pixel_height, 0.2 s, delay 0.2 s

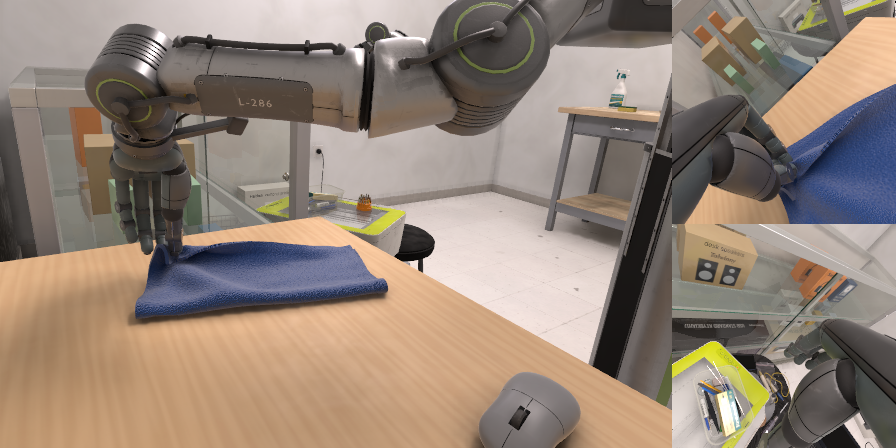R 7 99 1487, 0 100 0, -98 0 22, 114, tips 18 -13 147, 25 124 148, 5 125 149, -15 125 145, -33 123 122. L -210 230 567, 0 100 0, 33 0 -95, 0, tips 20 -53 146, 19 -70 150, 5 -62 147, -15 -59 145, -33 -61 130. Camera 577, 2 32 95, 100 -5 0

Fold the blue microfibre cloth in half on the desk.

R335105478500500500500 L165253327500500500500t499503499i505503497m500491501r500492500l499488500
